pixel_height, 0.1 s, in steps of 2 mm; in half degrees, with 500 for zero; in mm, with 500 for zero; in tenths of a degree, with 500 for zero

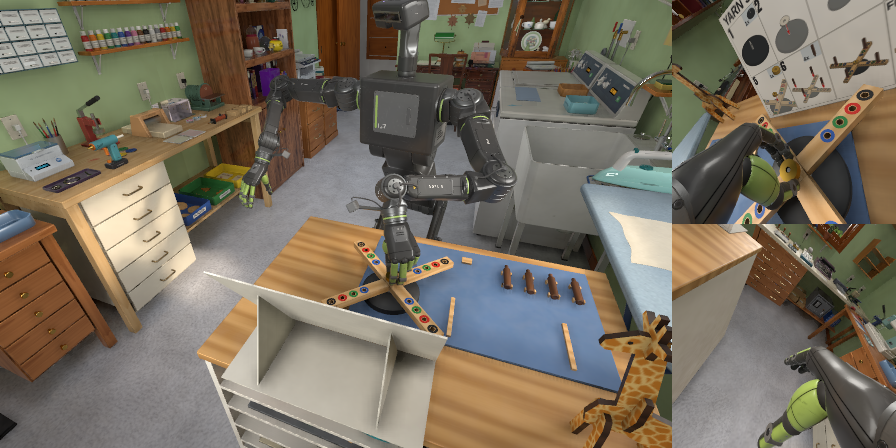R -315 640 1145, 0 100 0, -54 0 -84, 96, tips 15 -12 123, 21 106 124, 4 106 125, -13 107 122, -28 104 102. L 129 591 637, 0 100 0, -18 0 98, 24, tips 17 -23 124, 24 -62 125, 7 -60 125, -10 -41 57, -22 -41 51. Base. Camera 1503, -2 56 83, 100 3 0

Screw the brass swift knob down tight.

R259198431500500500500t500500500 L391275456500512500485t500473491i498513495m499513494r500499499l501500500 B500500500
